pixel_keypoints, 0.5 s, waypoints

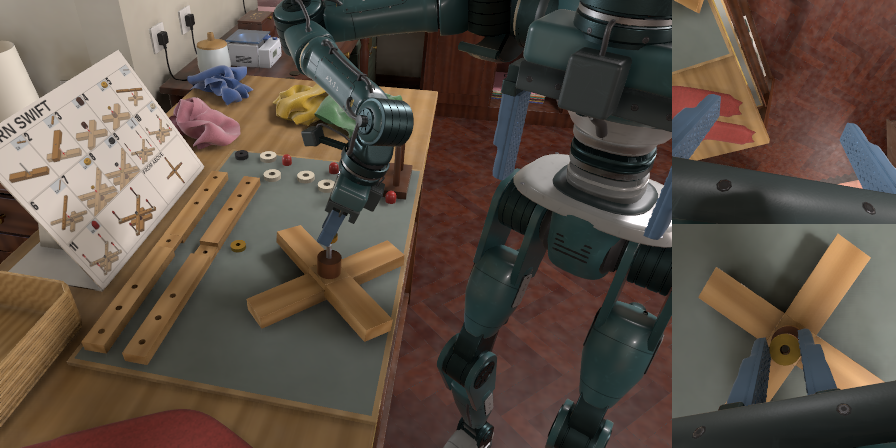R -12 10 857, -37 70 61, 19 -58 79, 27. L 186 -27 421, 0 80 59, 74 40 -54, 110. Base. Camera 645, 0 -80 -59

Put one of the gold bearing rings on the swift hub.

R521437513490527524492516500 B500500500
